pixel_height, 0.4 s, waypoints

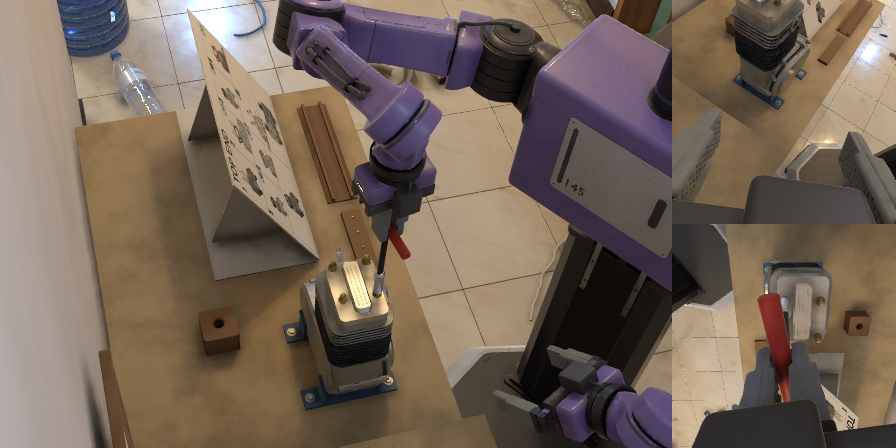R 121 1135 841, 0 100 0, -90 0 -43, 13. L 313 1227 664, -53 59 61, 75 0 66, 94. Base. Camera 1592, 4 80 60, 100 -5 0

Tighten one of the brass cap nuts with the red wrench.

R387223458500394500497 L530379365 B500500500
